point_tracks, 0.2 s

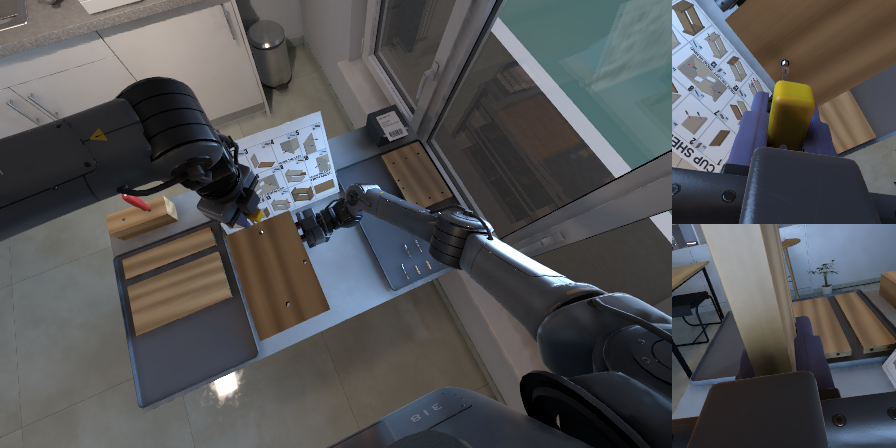R -159 47 781, -91 38 -15, -40 -87 30, 20. L -176 -19 566, 0 32 95, -38 87 -30, 26. Base. Camera 960, 0 -33 -94
0: (317.3, 223.7, 0.798)
1: (278.9, 247.1, 0.775)
2: (273.8, 233.9, 0.787)
10: (223.0, 186.2, 0.453)
11: (239.8, 223.4, 0.559)
12: (250.8, 203.4, 0.573)
base: (0.000, 0.000, 0.000)

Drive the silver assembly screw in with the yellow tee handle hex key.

0: (317.1, 223.5, 0.798)
1: (277.4, 243.5, 0.778)
2: (274.9, 236.9, 0.784)
10: (222.4, 186.1, 0.453)
11: (244.9, 218.2, 0.563)
12: (245.3, 208.7, 0.570)
